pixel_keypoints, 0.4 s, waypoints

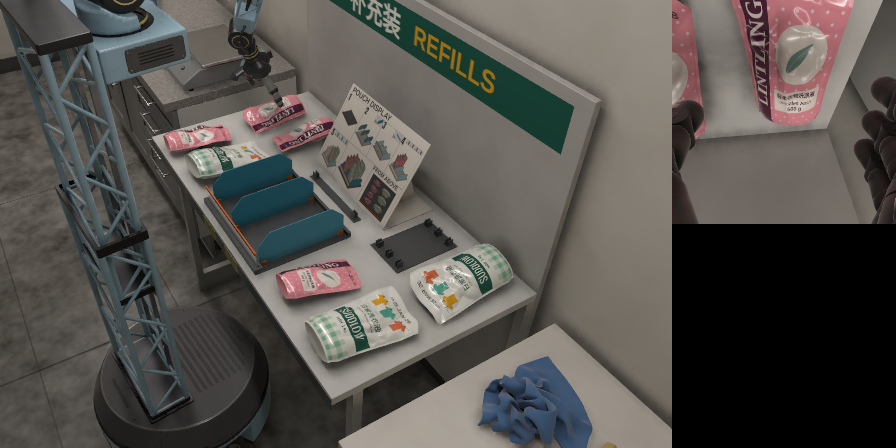R -246 -491 2314, 23 48 85, -53 -67 52, 134, tips 0 -80 177, 30 78 179, 0 78 179, -30 78 179. Camera 1301, 0 -75 -66

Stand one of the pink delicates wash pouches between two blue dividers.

R428263516452312519430272517t500498498i500501499m500501499r500501499
